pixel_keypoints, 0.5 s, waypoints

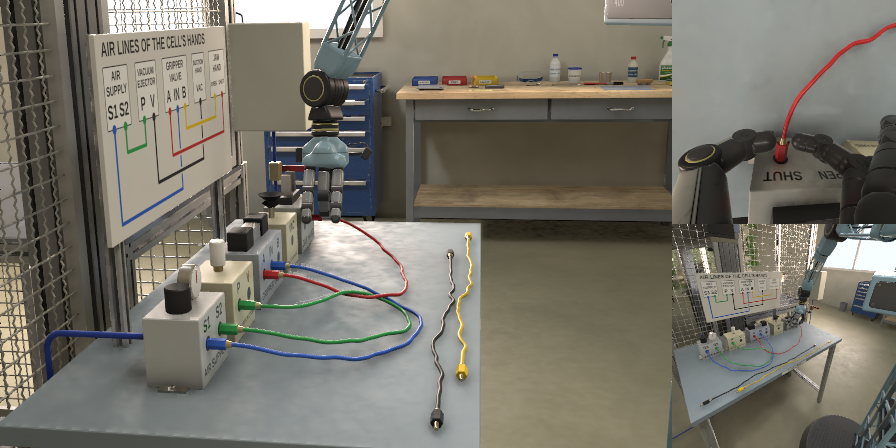R -21 -16 1883, 2 99 10, -8 10 -99, 17, tips 0 -21 158, 30 122 159, 0 19 160, -30 120 160. Base. Camera 493, -2 -97 -24

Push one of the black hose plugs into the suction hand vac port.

R515378482516460484510463482t500500500i500503498m500500501r500504497 B500500500
